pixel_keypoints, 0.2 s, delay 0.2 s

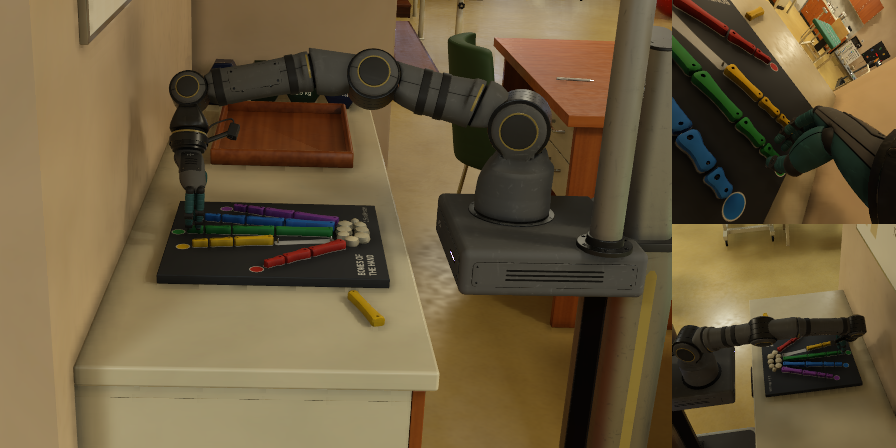R -238 -8 1744, -7 90 43, 10 43 -90, 19, tips 13 21 105, 18 54 105, 3 53 106. Base. Camera 658, 4 -93 -35

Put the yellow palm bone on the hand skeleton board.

R360384498360474499359491497t500500500i500503500m500504500 B500500500
